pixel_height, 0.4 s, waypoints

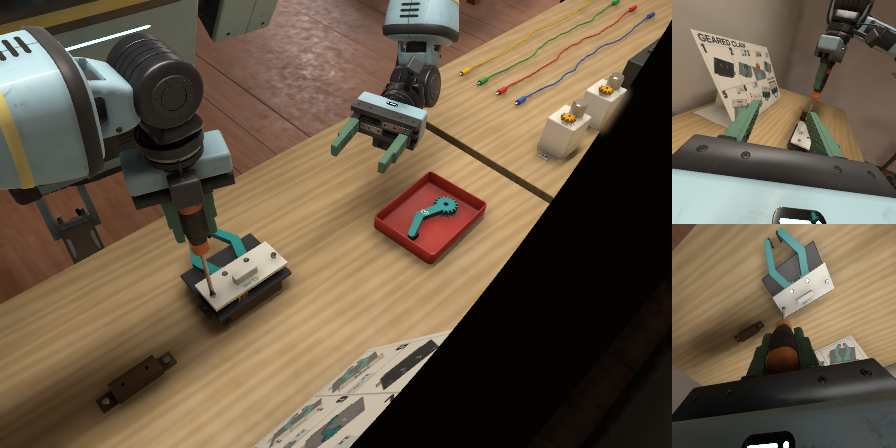R -167 482 436, 0 100 0, 92 0 40, 29. L 45 488 587, -48 0 -88, -88 0 48, 66. Base. Camera 688, 1 74 68, 100 -2 0

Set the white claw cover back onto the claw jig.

R193226205499598500471 L360154200500500500500 B500500500
